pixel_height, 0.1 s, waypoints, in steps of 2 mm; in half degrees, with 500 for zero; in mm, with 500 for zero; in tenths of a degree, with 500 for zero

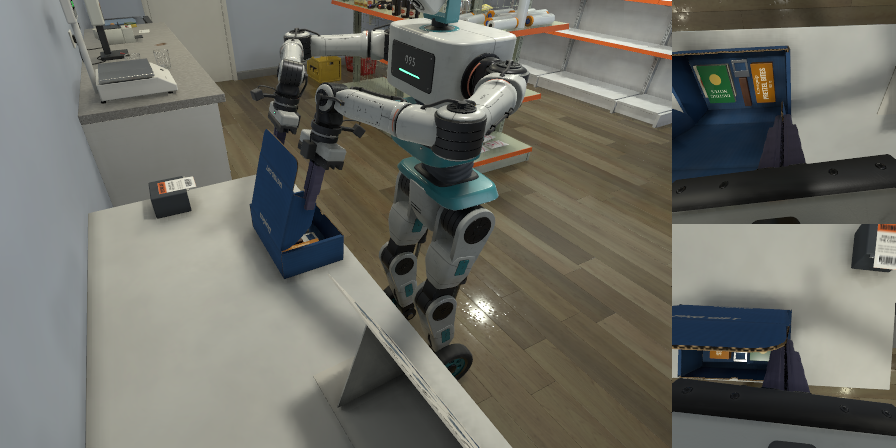R -186 542 1054, -26 96 -13, -37 3 93, 2. L -75 540 847, -25 96 -13, 54 3 -84, 2. Base. Camera 1522, -1 58 81, 100 1 0

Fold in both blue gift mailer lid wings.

R276166486496501508498 L311204487495499509498 B500500500
